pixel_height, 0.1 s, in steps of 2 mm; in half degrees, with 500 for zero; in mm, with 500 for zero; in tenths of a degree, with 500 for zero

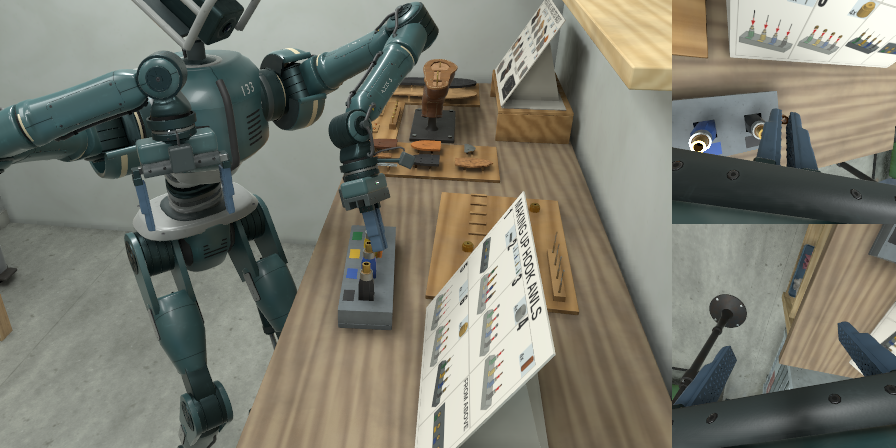R -230 450 854, 8 99 -12, 93 -3 37, 110. L 66 582 974, 23 88 -41, -38 -31 -87, 7. Base. Camera 1565, -1 48 87, 100 2 0

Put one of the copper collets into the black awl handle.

R190212557 L365238492514534486493 B500500500
